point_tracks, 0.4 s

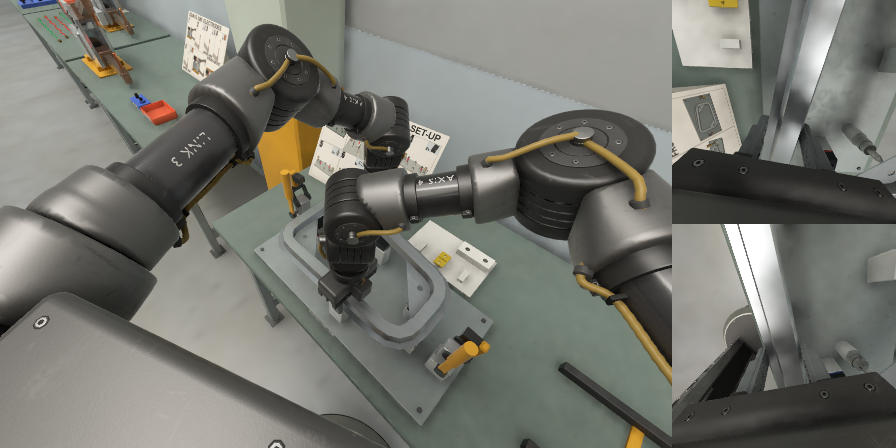R 23 158 606, 1 64 77, 72 -53 44, 43. L 98 -22 762, 0 64 77, -84 42 -35, 43. Base. Head 22 50. Camera 722, 0 -64 -77
0: (347.7, 268.8, 0.514)
1: (335.3, 308.3, 0.592)
2: (356.4, 288.9, 0.620)
10: (377.0, 180.3, 0.670)
11: (362.5, 219.6, 0.751)
12: (381.4, 209.8, 0.773)
base: (0.000, 0.000, 0.000)
head: (0.386, 0.871)

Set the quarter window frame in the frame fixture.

0: (349.8, 273.6, 0.518)
1: (338.5, 310.3, 0.599)
2: (355.9, 293.8, 0.622)
10: (378.4, 182.9, 0.669)
11: (364.9, 220.8, 0.753)
12: (380.6, 212.5, 0.772)
head: (0.384, 0.871)
